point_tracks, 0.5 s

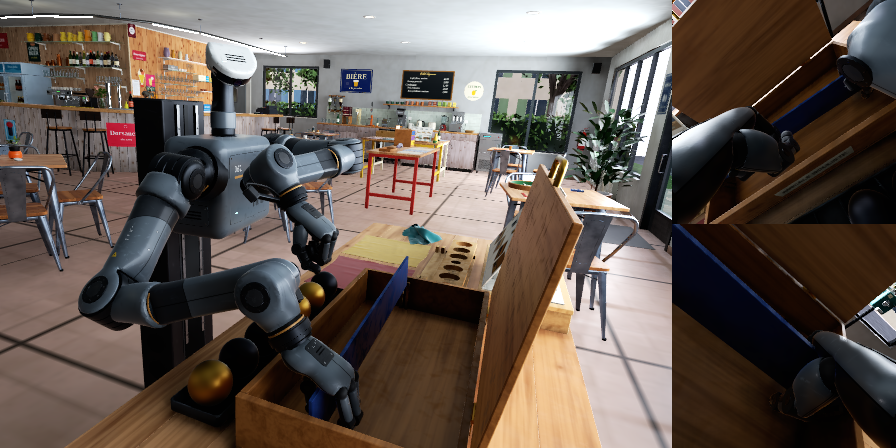R -11 294 644, -6 96 26, 92 15 -35, 21, tips 17 28 123, 25 65 125, 6 66 125, -14 66 121. L -47 93 840, -8 96 26, -93 -17 33, 0, tips 39 -66 101, 25 -42 68, 6 -40 66, -13 -38 60. Base. Camera 495, 6 -96 -26
0: (332.3, 347.0, 0.612)
1: (315.6, 413.1, 0.651)
2: (340.6, 421.6, 0.637)
3: (0.017, 0.028, 0.123)
4: (0.025, 0.065, 0.125)
5: (0.006, 0.066, 0.125)
6: (-0.014, 0.066, 0.121)
10: (315.3, 211.4, 0.808)
11: (306.7, 269.2, 0.843)
12: (315.9, 271.3, 0.836)
13: (0.039, -0.066, 0.101)
14: (0.025, -0.042, 0.068)
15: (0.006, -0.040, 0.066)
16: (-0.013, -0.038, 0.060)
base: (0.000, 0.000, 0.000)

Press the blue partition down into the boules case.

0: (330.5, 348.8, 0.613)
1: (317.7, 416.0, 0.650)
2: (334.7, 421.8, 0.640)
3: (0.017, 0.033, 0.123)
4: (0.024, 0.057, 0.125)
5: (0.006, 0.058, 0.125)
6: (-0.014, 0.060, 0.121)
10: (317.8, 229.2, 0.814)
11: (309.6, 286.0, 0.849)
12: (318.7, 288.1, 0.842)
13: (0.038, -0.065, 0.102)
14: (0.025, -0.042, 0.065)
15: (0.006, -0.040, 0.065)
16: (-0.013, -0.037, 0.059)
